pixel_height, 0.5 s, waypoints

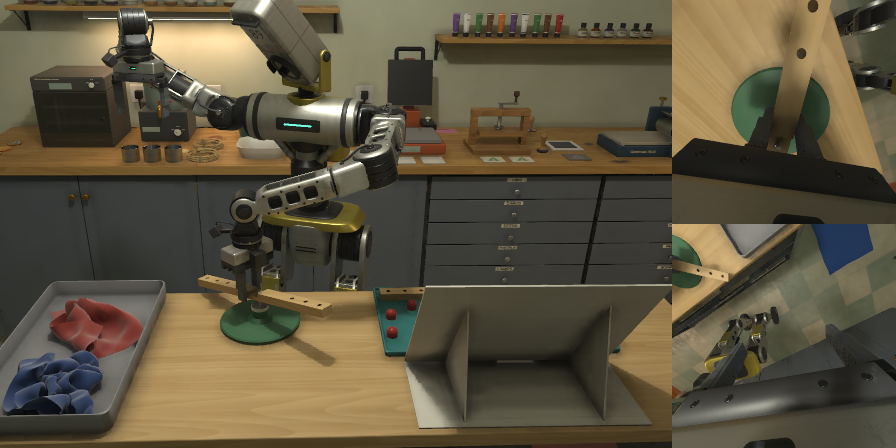R -470 352 1477, 0 100 0, -97 0 26, 110. L -186 694 1187, 0 100 -2, 67 1 74, 30. Base. Camera 761, 0 40 92, 100 -1 0

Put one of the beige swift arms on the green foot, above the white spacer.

R142110408500500500500 L248292066504499504490 B500500500
